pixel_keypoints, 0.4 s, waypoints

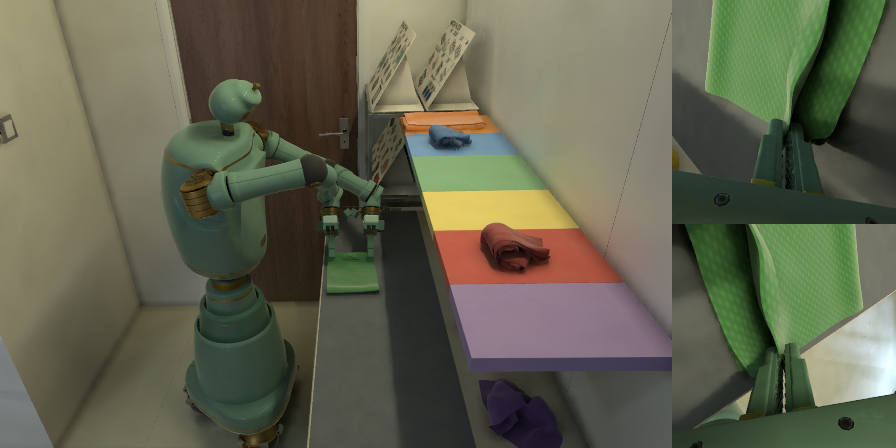R -13 101 1629, 4 98 -22, -5 -22 -98, 5. L 113 99 1624, -2 98 -21, 2 21 98, 5. Base. Camera 1767, -3 -87 -49

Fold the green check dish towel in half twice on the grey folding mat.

R494491501495545498495543504 L533491500533544500533542500 B500500500
